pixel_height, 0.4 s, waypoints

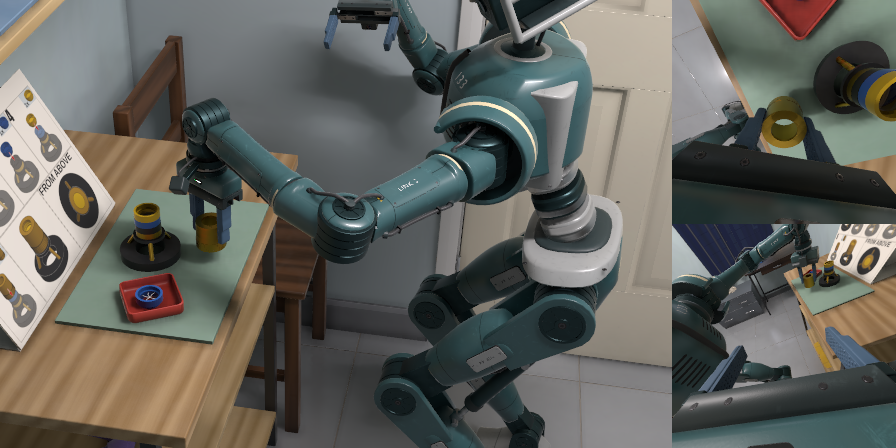R 63 867 1898, -22 38 -90, -95 11 28, 110. L -187 1021 1470, 0 100 -1, -76 0 65, 50. Base. Camera 1090, 1 56 83, 100 -2 0

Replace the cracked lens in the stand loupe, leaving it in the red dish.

L206210105500462500490 B500500500
